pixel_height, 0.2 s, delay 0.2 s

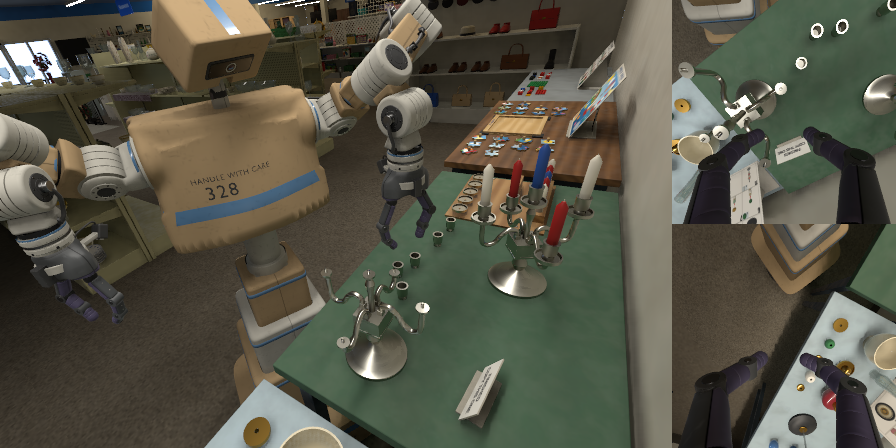R -448 375 388, 0 100 0, 98 -1 -20, 36, tips 0 -27 146, 0 26 146. L 93 369 522, 1 100 0, 90 -1 43, 45, tips 0 31 146, 0 -31 147. Base. Camera 637, -6 53 85, 99 12 0

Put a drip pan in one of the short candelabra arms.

R102314262500500500500i500501500 L405236268500500500499t500500500i500500500 B491474624
